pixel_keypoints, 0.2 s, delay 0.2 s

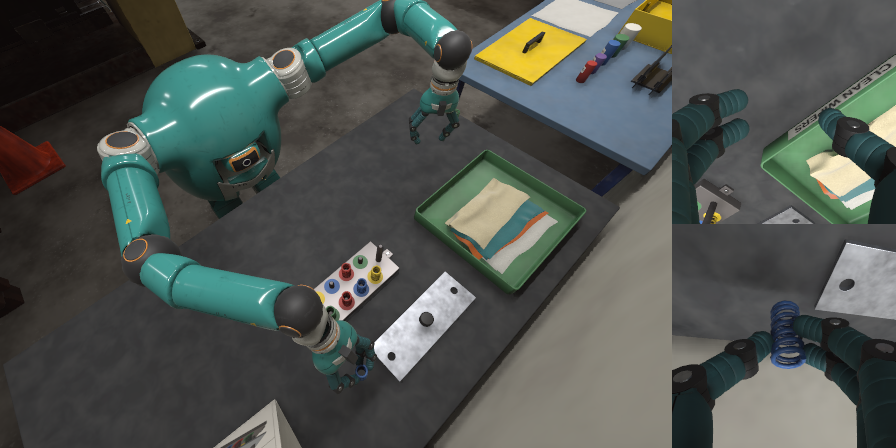R 43 284 594, 42 67 61, 57 -72 40, 15, tips 0 -16 145, 12 15 146, -12 19 146. L 257 -241 841, 6 52 85, 100 1 -7, 50, tips 0 34 145, 12 -33 147, -12 -33 146. Base. Camera 777, -5 -51 -86

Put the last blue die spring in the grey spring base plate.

R482636479510682493515667485t500507497i500496498m500494498 L616282543619339540591341537t500500500i500500500m500500500 B500500500
